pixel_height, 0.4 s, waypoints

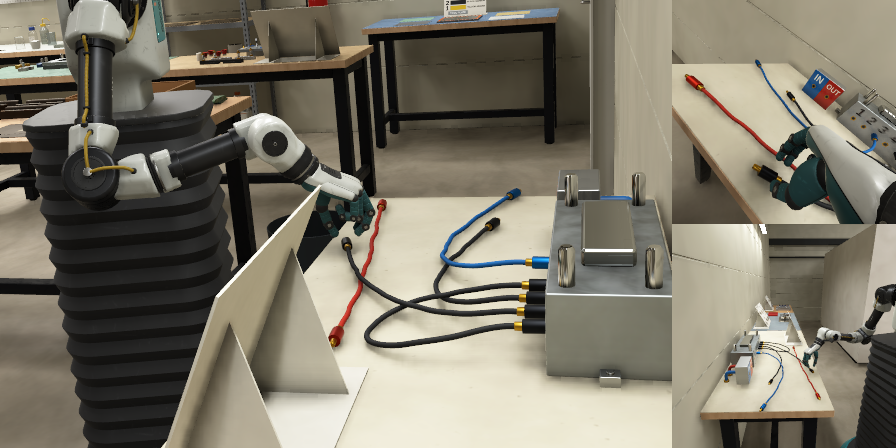R -23 478 1524, 5 99 15, 100 -6 7, 27, tips 15 26 125, 24 68 125, 6 68 125, -10 40 66, -21 39 59. Base. Camera 521, -3 29 96, 100 9 0

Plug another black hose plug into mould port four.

R347242015500500500501t500499500m500500500r500500500l500500500 B500500500
